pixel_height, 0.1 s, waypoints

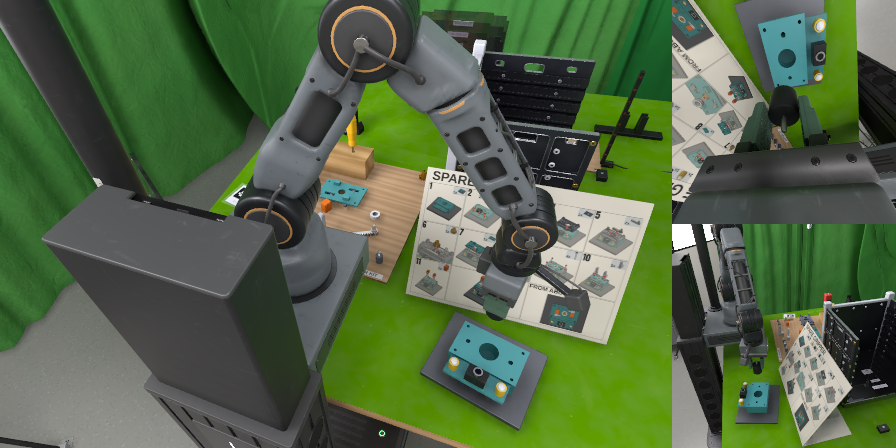R 233 628 423, 0 100 0, -57 0 -82, 35. Base. Camera 851, -5 71 70, 100 7 0

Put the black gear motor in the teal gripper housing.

R495322163500499500465 B500500500
